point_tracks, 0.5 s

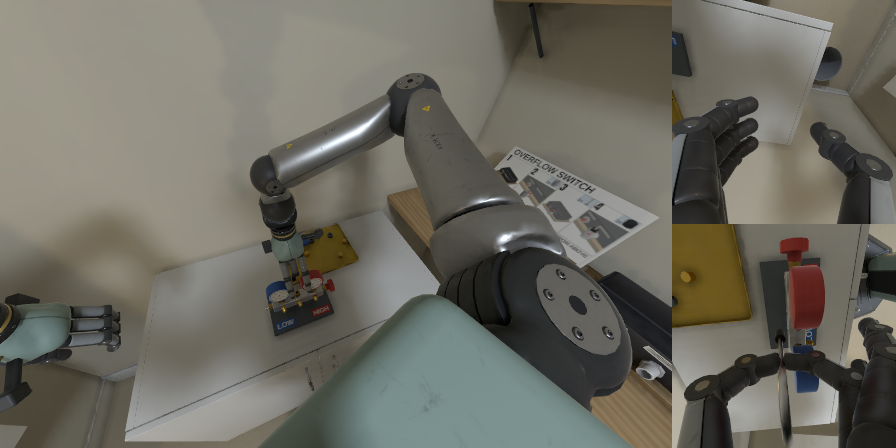R -124 128 644, 1 73 68, 38 63 -68, 0, tips 0 -11 128, 23 78 145, 0 6 130, -23 78 145. L -449 215 403, -9 56 82, -88 34 -33, 52, tips 0 36 145, 23 -34 147, 0 -34 147, -23 -34 147. Base. Head -40 46. Camera 758, 0 -70 -72
0: (285.1, 239.1, 0.562)
1: (291.2, 264.8, 0.651)
2: (292.9, 270.1, 0.638)
3: (0.000, -0.011, 0.128)
4: (0.023, 0.078, 0.145)
5: (0.000, 0.006, 0.130)
6: (-0.023, 0.078, 0.145)
10: (12.6, 331.6, 0.304)
11: (59.4, 353.4, 0.390)
12: (109.7, 332.5, 0.415)
13: (0.000, 0.036, 0.145)
14: (0.023, -0.034, 0.147)
15: (0.000, -0.034, 0.147)
16: (-0.023, -0.034, 0.147)
base: (0.000, 0.000, 0.000)
head: (-0.695, 0.798)

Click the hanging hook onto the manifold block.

0: (288.3, 249.9, 0.550)
1: (294.2, 274.8, 0.638)
2: (296.0, 280.4, 0.625)
3: (0.000, 0.002, 0.120)
5: (0.000, -0.014, 0.115)
10: (12.8, 331.6, 0.304)
11: (59.5, 353.4, 0.390)
12: (109.8, 332.4, 0.415)
15: (0.000, -0.034, 0.146)
head: (-0.693, 0.798)
